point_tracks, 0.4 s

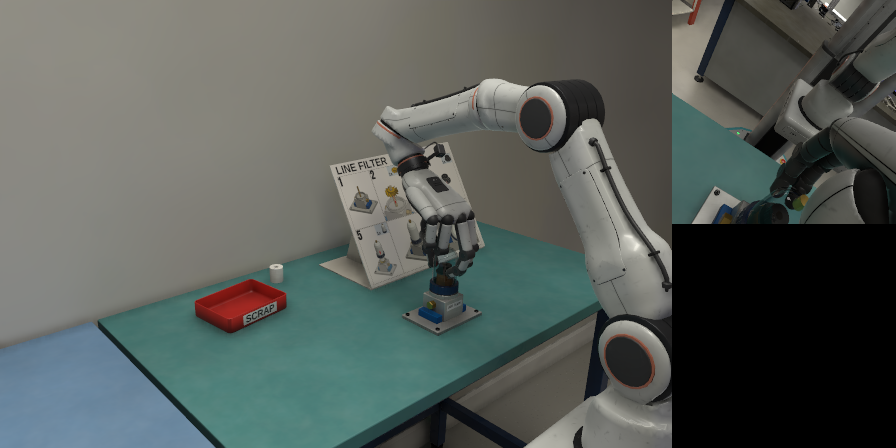R 221 80 1271, 0 95 31, 59 25 -77, 40, tips 21 35 176, 33 98 178, 9 97 177, -14 58 85, -30 57 77. Base. Camera 614, 0 -94 -33
0: (447.0, 205.7, 1.234)
1: (433.0, 258.0, 1.294)
2: (454.7, 266.8, 1.247)
3: (0.021, 0.035, 0.176)
4: (0.033, 0.098, 0.178)
5: (0.009, 0.097, 0.177)
6: (-0.014, 0.058, 0.085)
7: (-0.030, 0.057, 0.077)
base: (0.000, 0.000, 0.000)

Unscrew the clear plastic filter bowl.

0: (446.9, 206.9, 1.228)
1: (433.7, 263.3, 1.269)
2: (456.2, 263.0, 1.267)
3: (0.024, 0.066, 0.167)
4: (0.031, 0.083, 0.174)
5: (0.009, 0.084, 0.173)
6: (-0.014, 0.059, 0.081)
7: (-0.030, 0.058, 0.074)
